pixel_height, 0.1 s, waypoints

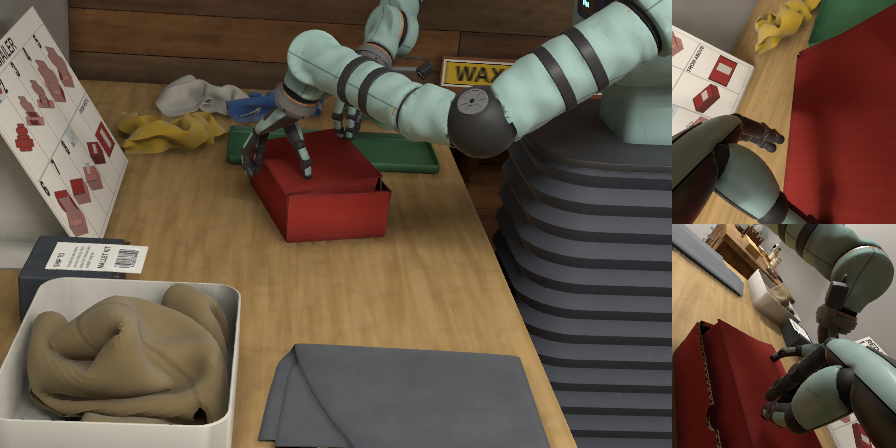R 56 523 1560, -15 95 -26, -49 -30 -82, 1, tips 13 28 104, 18 42 105, 4 42 105. L -45 564 1476, 17 98 -7, 84 -18 -51, 81, tips 14 8 102, 18 -89 104, 3 -90 105. Base. Camera 645, 3 40 92, 100 -7 0

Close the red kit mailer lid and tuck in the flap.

R346137114499500501499t500507500i500500500m500500500 L279172079500500501500t498498501i500501500m500501500 B501499500
